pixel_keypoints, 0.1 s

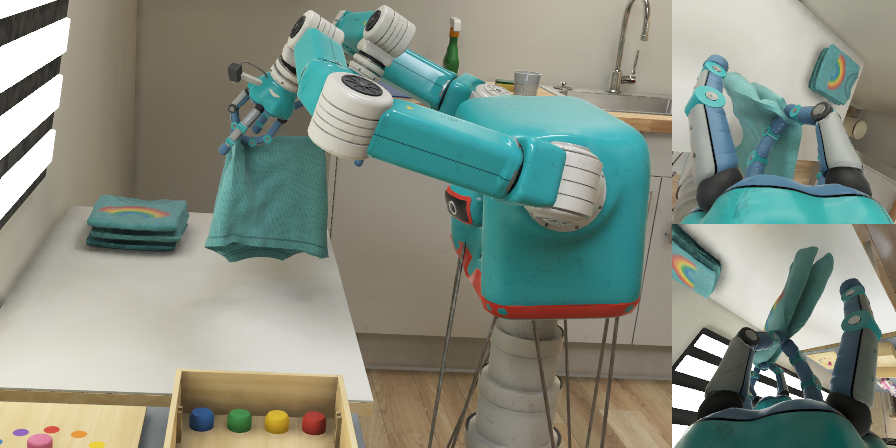R -23 -149 1679, -54 84 12, 8 19 -98, 0, tips 0 -7 120, 75 0 122, 0 4 118, -85 0 118. L -158 -142 1616, -59 70 41, -76 -65 0, 0, tips 0 10 121, 75 0 122, 0 -3 117, -76 0 122. Base. Camera 1343, 8 -96 -28

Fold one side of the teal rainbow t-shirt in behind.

R527282500488370500490372500t500522482i500500500m500473475r500500499 L455292492408369491419380492t500476481i500500500m500526476r499500500 B500500500
